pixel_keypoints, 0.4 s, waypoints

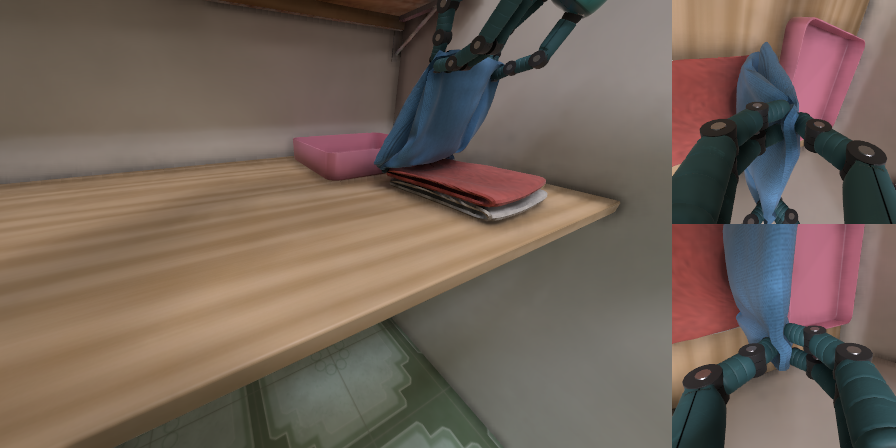R 267 -263 383, -41 46 79, -40 -87 30, 2, tips 0 -12 145, 12 6 147, -12 8 147. L 153 -229 317, -30 42 86, -48 -84 25, 2, tips 0 15 146, 12 -3 147, -12 -5 146. Base. Head 2 28. Camera 950, 0 -88 -47

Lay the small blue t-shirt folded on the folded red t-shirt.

R802231433703365443695354445t500513495i500487494m500490496 L758199428647361446656374443t500485494i500512495m500510496 B500500500 E500500
